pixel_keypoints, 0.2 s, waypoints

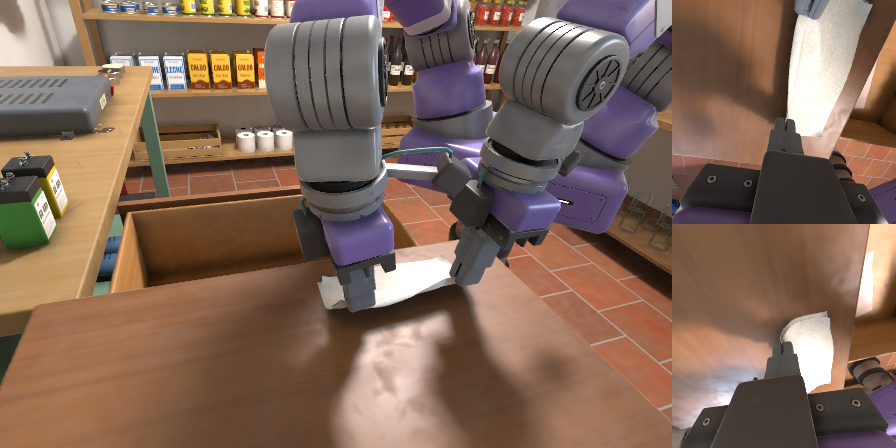R 24 72 400, 13 76 63, -26 -59 76, 2. L 150 54 445, -15 81 57, -35 -58 73, 2. Camera 1137, 6 -84 -54

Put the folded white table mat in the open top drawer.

R509462496524610502520592493 L671430497624560494633575501
